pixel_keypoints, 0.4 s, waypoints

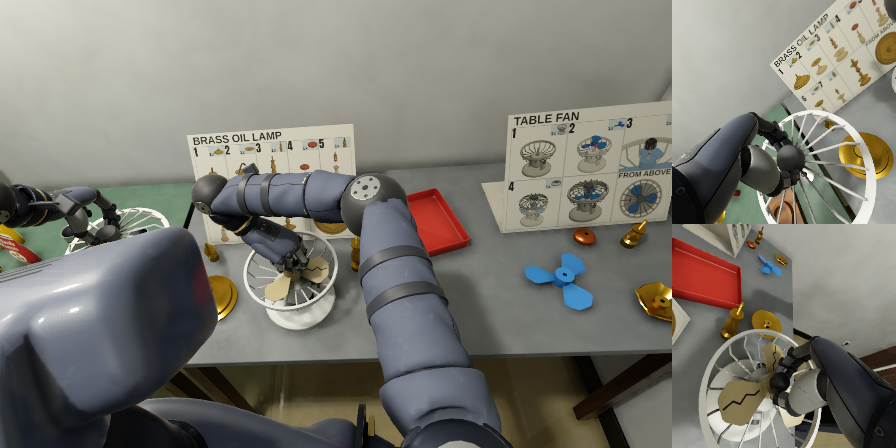R -99 82 809, 9 64 76, 94 19 -27, 20, tips 16 28 124, 24 63 125, 6 63 125, -10 41 57, -22 41 51. L -447 16 737, 9 65 76, -8 76 -64, 32, tips 16 -21 124, 24 -69 126, 7 -68 125, -10 -43 56, -22 -42 51. Camera 820, -8 -64 -76

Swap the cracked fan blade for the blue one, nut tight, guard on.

R442502500447557494459556505t500515496i499494498m500495498r500501499l500500499 L232444499266522506274499493t502465488i497520494m499515494r500500501l500500500
